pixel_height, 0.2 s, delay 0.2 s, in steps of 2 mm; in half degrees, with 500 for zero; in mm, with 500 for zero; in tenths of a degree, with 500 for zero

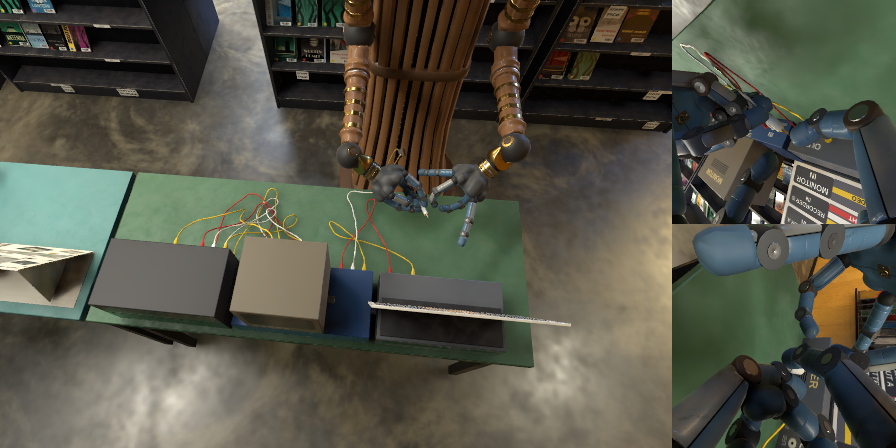R 242 1167 595, 81 39 -43, -21 -49 -85, 0, tips 0 16 153, 10 0 178, 0 -24 111, -10 0 179. L 285 1141 570, -67 66 -33, 68 73 7, 25, tips 0 22 163, 144 0 159, 0 -22 163, -145 0 158. Base. Camera 2061, -2 91 41, 100 3 0

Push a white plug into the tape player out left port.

R420204447t500503497i484500490m500498502r516500490 L436207461500500500501t500500500i502500498m500501500r500500500 B500500500
